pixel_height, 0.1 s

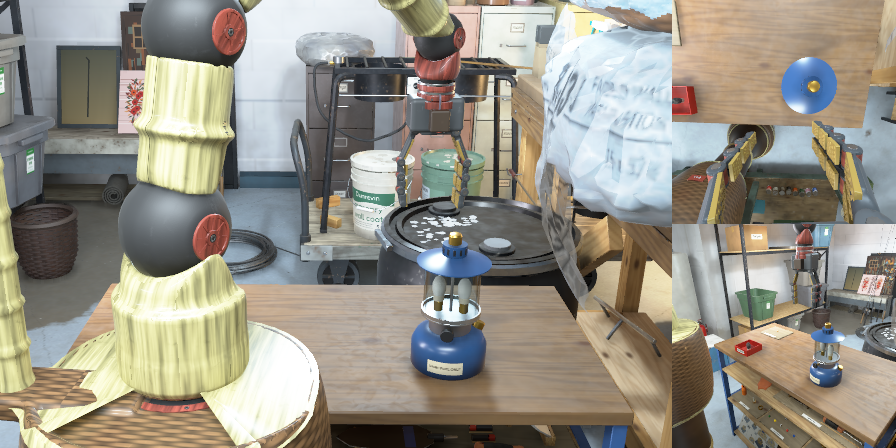R 171 430 1299, 0 100 0, 100 0 8, 85. Camera 810, 0 35 94, 100 -1 0

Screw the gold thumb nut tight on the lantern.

R429196380499500501536
